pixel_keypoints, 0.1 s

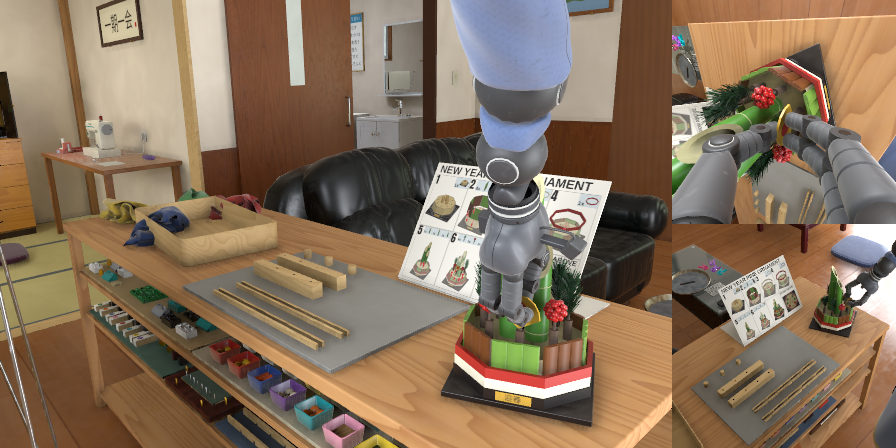R 261 110 793, 25 73 64, -65 62 -45, 1, tips 0 -15 177, 15 10 178, -15 9 178. Camera 476, -4 -97 -25

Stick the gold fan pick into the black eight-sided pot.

R686530493683609499679622500t500507497i500498500m500498499
